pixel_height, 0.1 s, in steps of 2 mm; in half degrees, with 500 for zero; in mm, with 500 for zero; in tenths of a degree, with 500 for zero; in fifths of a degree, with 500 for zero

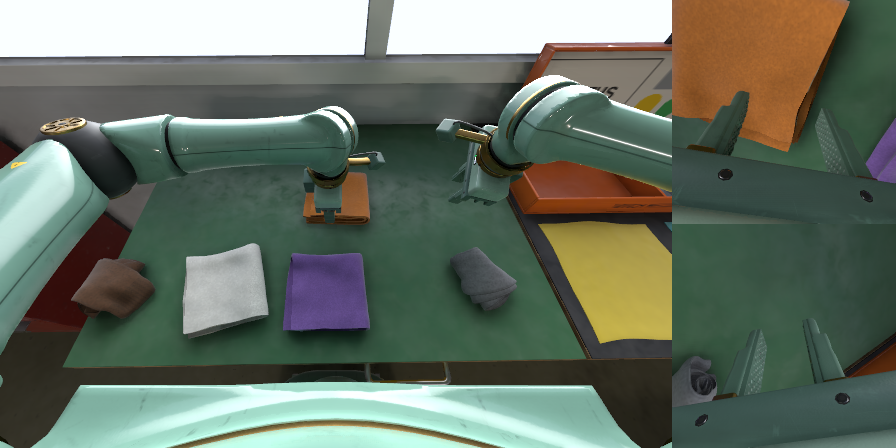R 238 362 316, 1 94 35, 25 -34 91, 35. L -13 428 329, 0 98 20, -1 20 -98, 62. Base. Head 0 57. Camera 1279, 0 84 54, 100 0 0

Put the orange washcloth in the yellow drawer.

R457187459 L329205421499501500505 B500500500 E501500
